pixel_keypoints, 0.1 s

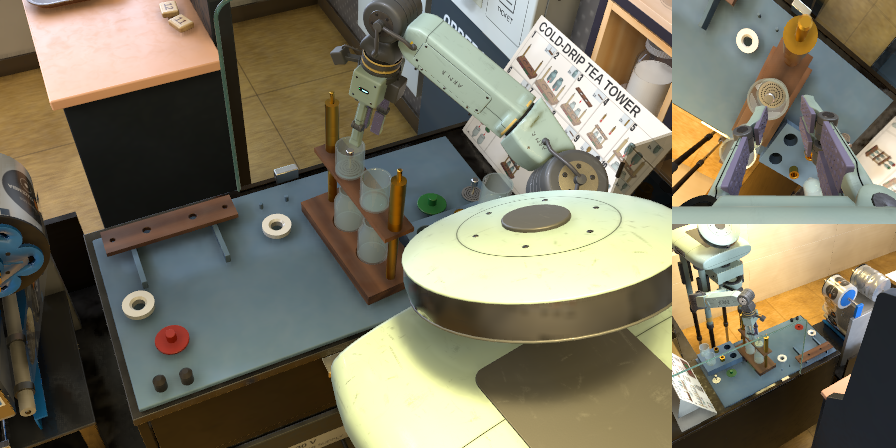R 49 -166 1295, -14 60 79, 53 -63 57, 38. Base. Camera 1111, 0 -67 -74

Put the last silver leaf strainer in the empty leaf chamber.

R570273511546362512563337511 B500500500
